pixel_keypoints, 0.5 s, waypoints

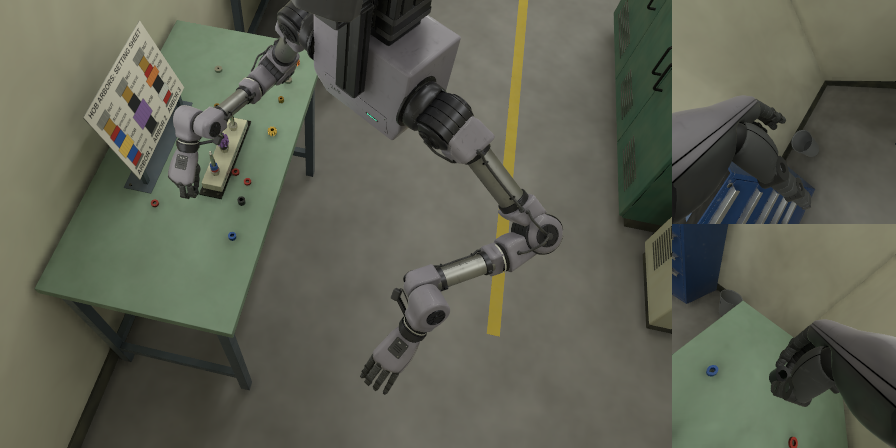R -427 -103 1725, -3 49 87, -24 84 -49, 18, tips 15 29 124, 22 62 125, 5 62 125, -12 43 55, -28 40 51. L 115 332 1393, -3 50 87, 70 -61 38, 96, tips 15 12 123, 26 -105 124, 5 -106 125, -16 -106 122, -40 -102 103. Base. Camera 1677, 3 -50 -87

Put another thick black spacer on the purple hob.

R350412501359442499357451503t502516495i499491497m500492497r500500500l500500500 L551678502562676502530725502 B405439401
